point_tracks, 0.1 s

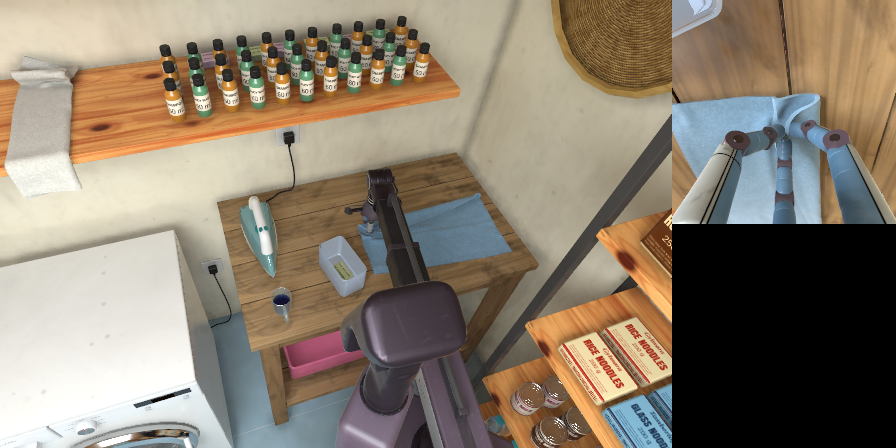R 124 14 1558, -3 59 80, 33 -75 57, 7, tips 0 -7 146, 12 8 147, -11 8 146. Camera 1250, 4 -64 -77
0: (374.4, 205.4, 1.461)
1: (370.0, 230.2, 1.550)
2: (372.2, 224.2, 1.566)
3: (0.000, -0.007, 0.146)
4: (0.012, 0.008, 0.147)
5: (-0.011, 0.008, 0.146)

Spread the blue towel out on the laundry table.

0: (374.3, 205.7, 1.460)
1: (370.1, 229.8, 1.551)
2: (372.1, 224.2, 1.564)
3: (0.000, -0.005, 0.145)
4: (0.012, 0.007, 0.146)
5: (-0.011, 0.006, 0.146)
